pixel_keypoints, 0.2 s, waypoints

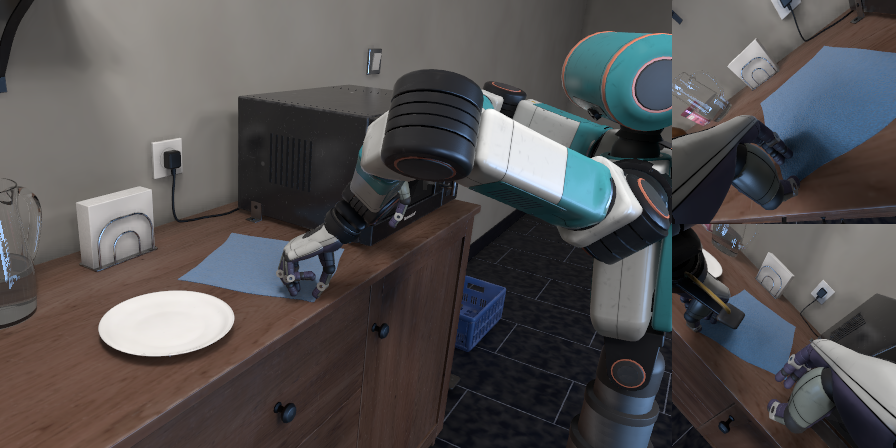R 94 -10 1121, -6 94 34, -92 -18 35, 24, tips 16 28 122, 24 67 123, 6 67 123, -9 31 78, -18 32 70. L -54 116 1014, -6 94 34, 97 13 -19, 24, tips 15 -28 122, 23 -67 123, 6 -67 123, -9 -32 78, -18 -32 71. Camera 469, 6 -94 -34

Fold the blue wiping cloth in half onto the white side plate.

R551402500555494501537488499t500500500i500500500m500500500r500500499l501500500 L472505501479601501458596500t500498500i500503500m500501500r500500500l500500500
